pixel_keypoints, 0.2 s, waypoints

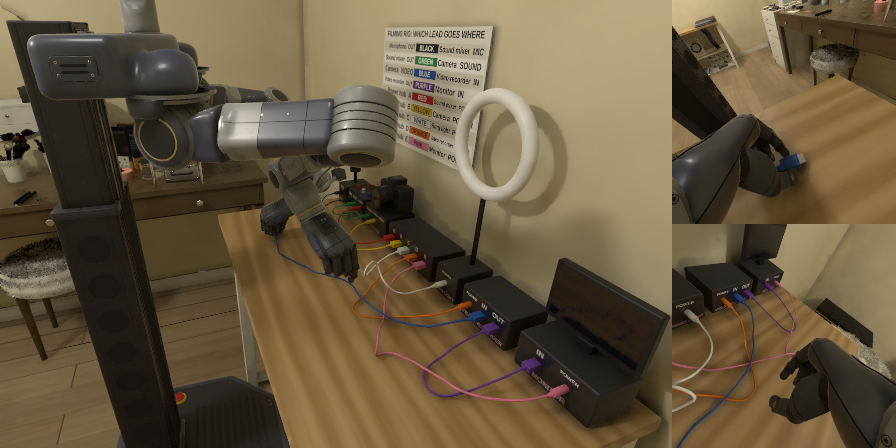R 18 102 855, 16 83 53, 60 34 -72, 14, tips 15 27 125, 15 67 125, 7 44 74, -10 40 66, -21 39 59. L -191 17 1257, -10 67 73, 97 -9 22, 8, tips 15 -30 125, 16 -64 126, 7 -43 75, -10 -41 66, -21 -39 60. Base. Camera 567, 0 -91 -43

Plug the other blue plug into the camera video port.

R498500500502565503514577497t500500500i500500500m500500500r500500499l500500500 L437466500441506499435508501t500495500i500505500m500500500l500500500 B500500500
